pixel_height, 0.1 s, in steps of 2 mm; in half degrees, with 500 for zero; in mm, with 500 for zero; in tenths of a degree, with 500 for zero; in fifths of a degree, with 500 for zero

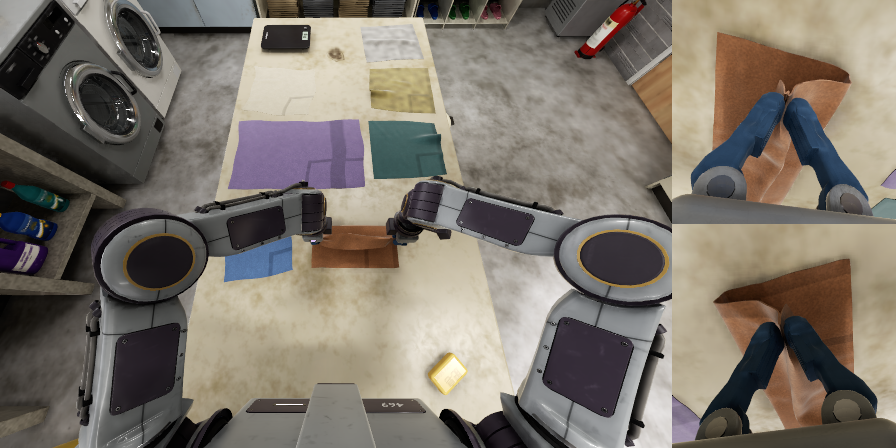R 169 584 185, 0 100 -5, -1 -5 -100, 2. L -55 583 187, 0 100 -5, 0 5 100, 1. Base. Head 0 69. Camera 1481, 0 93 36, 100 0 0

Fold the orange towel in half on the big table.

R395247436500500500498 L315246436500500500499
